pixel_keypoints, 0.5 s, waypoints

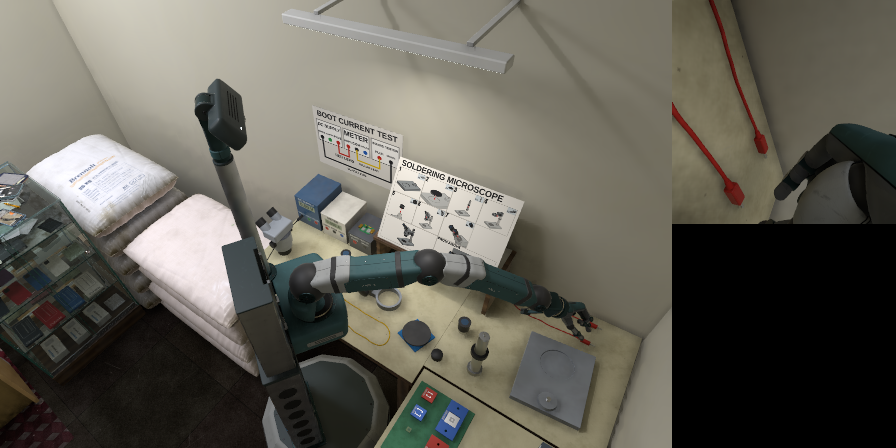R 768 335 1349, 50 85 13, 76 -51 39, 12, tips 15 28 125, 15 66 126, 6 43 74. Base. Camera 2156, -9 -69 -72

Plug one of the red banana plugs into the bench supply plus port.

R728624529743674529747668527t500500500i500499500m500500500 B500500500
